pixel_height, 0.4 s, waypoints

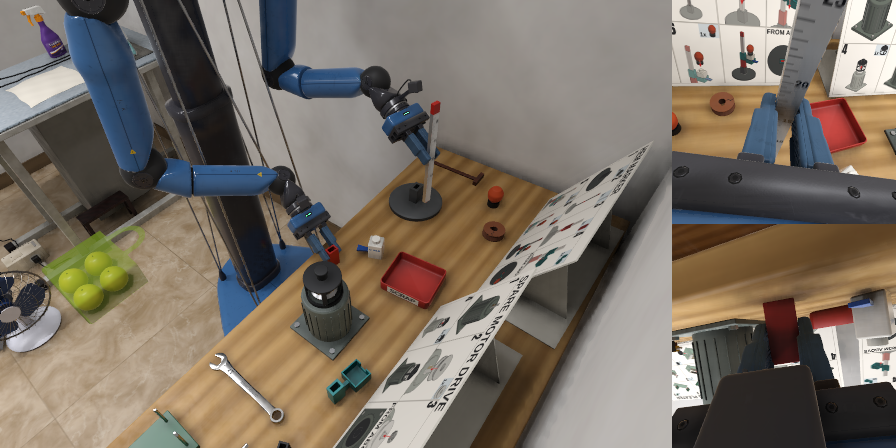R -76 820 680, 53 55 -65, 78 0 63, 27. L 169 618 788, 51 47 -72, -82 1 -58, 17. Base. Camera 855, -6 72 69, 100 8 0

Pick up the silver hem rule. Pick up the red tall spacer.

R330252036500500500519 L428154238500500500483 B500500500
